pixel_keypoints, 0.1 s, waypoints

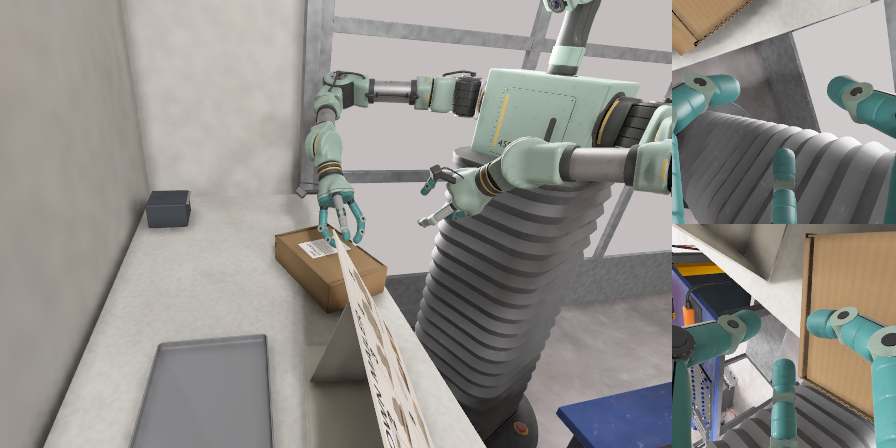R 22 32 836, 22 93 -30, 3 30 95, 37, tips 0 -26 147, 23 13 147, -23 13 147. L 212 -34 813, -44 29 85, -29 -94 17, 67, tips 0 41 147, 36 -21 147, -36 -21 146. Base. Camera 549, 8 -89 -44

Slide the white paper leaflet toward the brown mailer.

R509502431525547365521579359t500500500i500500500m500500500 L636445500588446501603505499t500500500i500500500m500500500 B500500500
